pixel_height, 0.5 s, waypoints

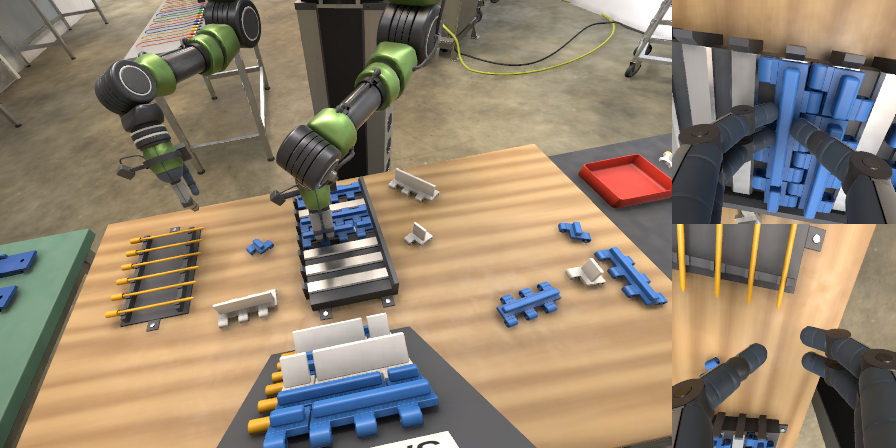R -367 454 478, -4 100 8, -45 -9 89, 27, tips 0 -22 145, 12 21 146, -12 21 146. L -80 515 418, 2 100 -9, -20 9 98, 10, tips 0 13 146, 12 -13 148, -12 -14 148. Base. Camera 576, -8 77 64, 100 10 0

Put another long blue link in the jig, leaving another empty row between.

R190198122500500500499t500500500i500499499m500499499 L334223083488505505518t500510500i500492499m500492499 B500500500
